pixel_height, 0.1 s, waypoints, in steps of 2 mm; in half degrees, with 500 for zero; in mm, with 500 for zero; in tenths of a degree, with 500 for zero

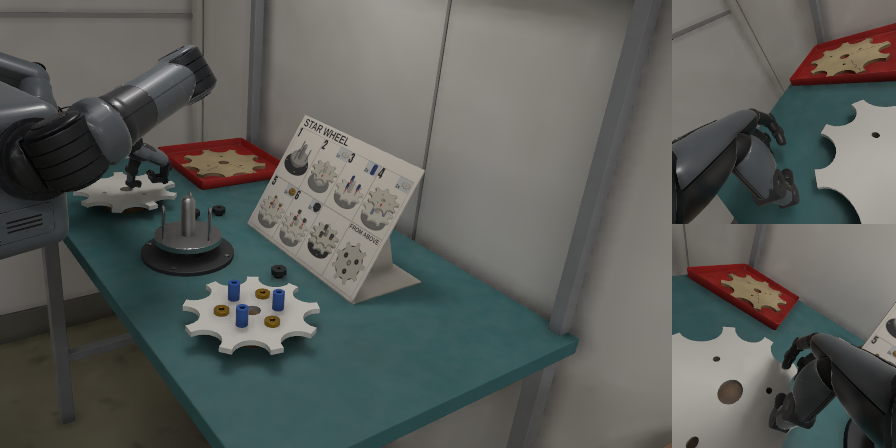R -407 613 1501, -11 99 13, 79 0 61, 21, tips 17 20 108, 26 72 109, 6 44 75, -13 40 66. L -609 609 1611, 18 98 -1, -6 0 -100, 21, tips 17 -20 108, 26 -72 109, 6 -44 75, -13 -40 67. Base. Camera 1539, 4 41 91, 100 -9 0

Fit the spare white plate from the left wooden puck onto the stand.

R147184463499501500499t500499500i500500500m500500500r500501499 L080162465500501500501t500500500i500499500m500500499r500500499 B458502443
